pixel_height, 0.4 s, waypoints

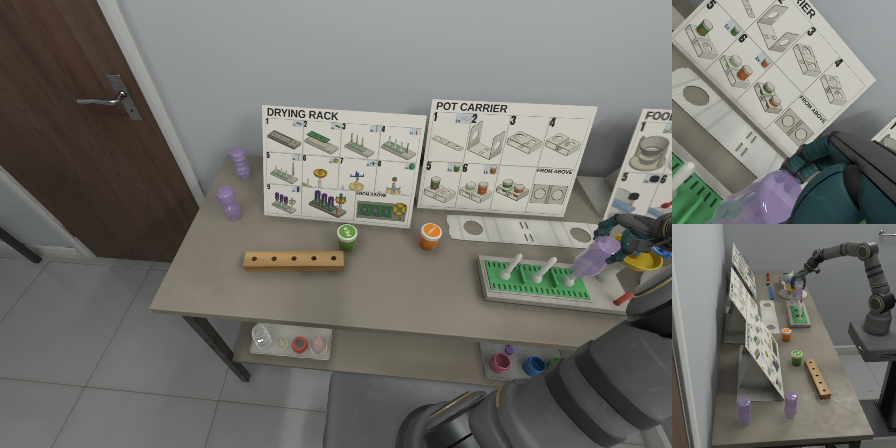R 544 508 364, 0 100 0, 16 0 99, 40, tips 12 11 105, 18 64 105, 3 64 105. Base. Head 5 50. Camera 679, 0 77 64, 100 0 0

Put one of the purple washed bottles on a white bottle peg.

R595255141500500500485t501514498i500491499m500494498 B500500500 E500500
